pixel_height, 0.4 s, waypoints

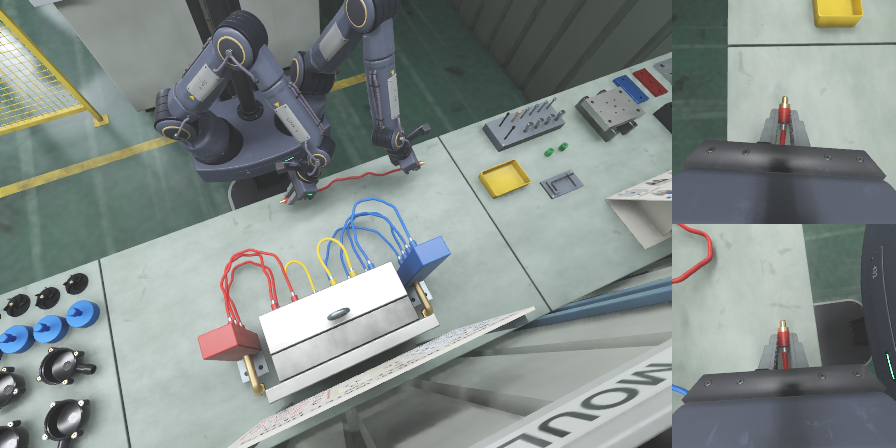R -135 952 483, -47 87 -18, -35 0 94, 15. L 266 938 601, 53 83 15, 27 0 -96, 15. Base. Camera 1019, 1 92 38, 100 -1 0

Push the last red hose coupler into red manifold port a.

R273211135500452501485 L398172176500543502485 B500500500
